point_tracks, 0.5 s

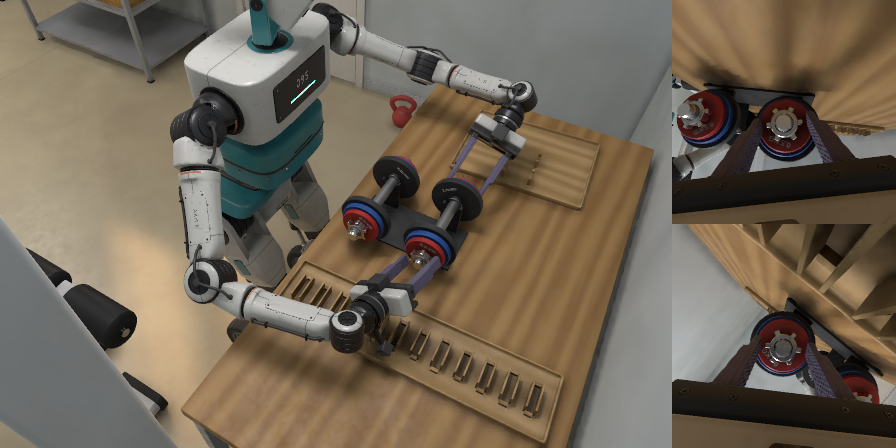R 178 84 1114, 61 -44 66, -73 0 68, 70. L 317 -96 1262, -55 84 -3, 83 54 -13, 70. Base. Camera 988, -1 -65 -76
0: (387.5, 291.0, 1.035)
1: (436.0, 262.9, 1.084)
2: (400.6, 260.8, 1.145)
10: (491.2, 142.9, 1.266)
11: (480.9, 193.6, 1.256)
12: (448.8, 174.0, 1.268)
base: (0.000, 0.000, 0.000)

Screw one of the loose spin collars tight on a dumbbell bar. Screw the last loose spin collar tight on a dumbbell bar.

0: (388.0, 290.8, 1.035)
1: (431.1, 262.2, 1.092)
2: (405.4, 260.7, 1.136)
10: (491.1, 142.8, 1.266)
11: (476.5, 190.8, 1.258)
12: (453.2, 176.7, 1.267)
